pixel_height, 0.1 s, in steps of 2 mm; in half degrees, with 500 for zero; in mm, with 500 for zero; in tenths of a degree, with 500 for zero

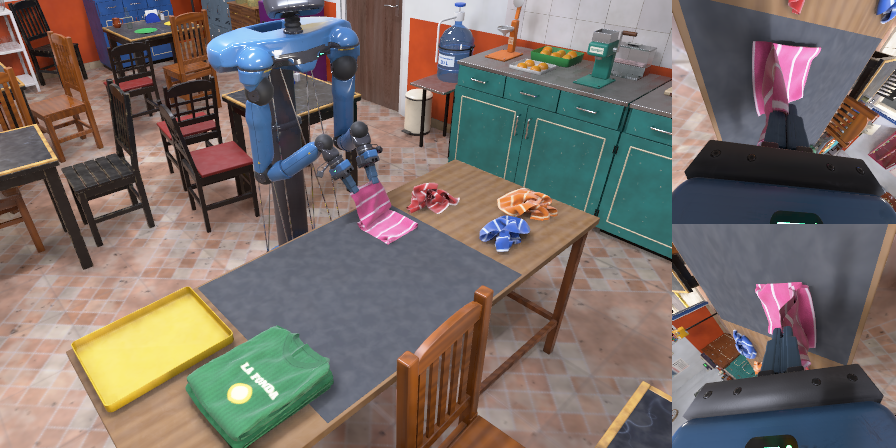R 39 1030 1771, 52 78 -35, -51 62 60, 2. L 123 1031 1842, 26 78 -58, 51 -62 -60, 6. Base. Camera 1981, -2 56 83, 100 3 0

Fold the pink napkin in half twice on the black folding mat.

R350185482500500500498 L369176481500500500494 B500500500
